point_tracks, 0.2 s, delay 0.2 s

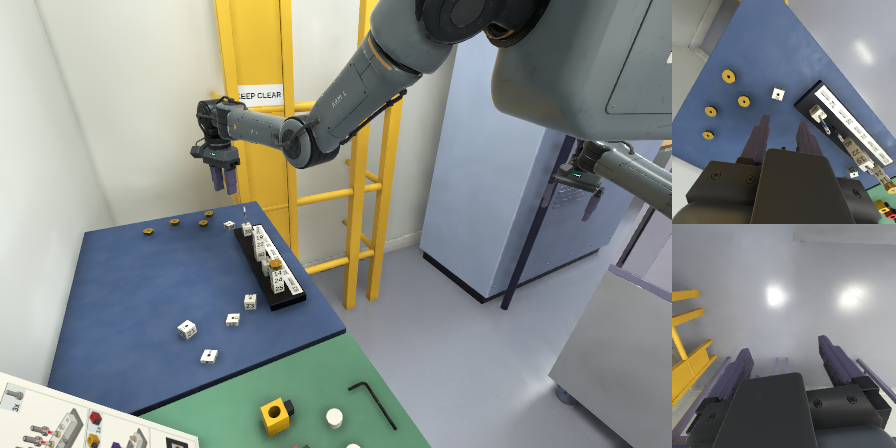R 651 -42 924, -3 87 50, 64 40 -65, 94. L -322 -105 950, -3 87 49, 87 27 -42, 40. Base. Camera 538, 3 -87 -50
0: (581.9, 167.9, 0.865)
1: (543.1, 200.9, 0.962)
2: (587.5, 215.9, 0.887)
10: (218.5, 146.3, 0.891)
11: (232.0, 189.2, 0.938)
12: (217.1, 184.6, 0.963)
base: (0.000, 0.000, 0.000)

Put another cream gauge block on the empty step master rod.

0: (582.0, 167.9, 0.864)
1: (543.2, 201.0, 0.961)
2: (587.6, 215.9, 0.887)
10: (217.6, 150.3, 0.909)
11: (230.3, 192.5, 0.954)
12: (217.4, 187.2, 0.984)
